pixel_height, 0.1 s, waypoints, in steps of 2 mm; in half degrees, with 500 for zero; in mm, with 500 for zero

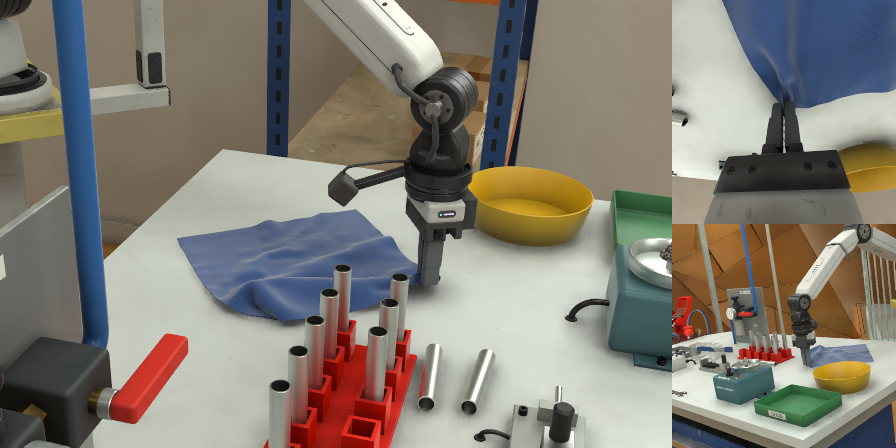R 117 450 829, 0 100 -1, -23 1 97, 2. Camera 1374, 2 43 90, 100 -4 0

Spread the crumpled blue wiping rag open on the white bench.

R427270462500500500543
